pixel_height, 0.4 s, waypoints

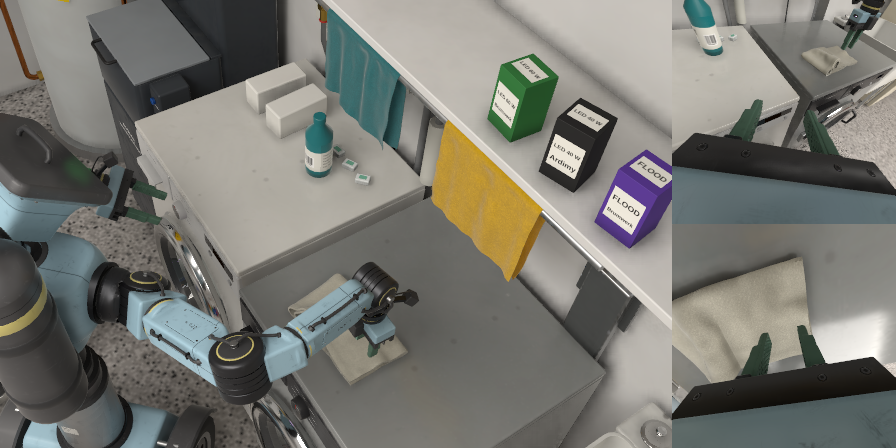R 110 1366 815, -1 100 1, 52 1 -85, 38. L -352 1275 1096, 89 45 -2, -6 7 -100, 58. Camera 1422, 3 77 64, 100 -3 0

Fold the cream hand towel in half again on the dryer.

R371354024500500499500 L157206147
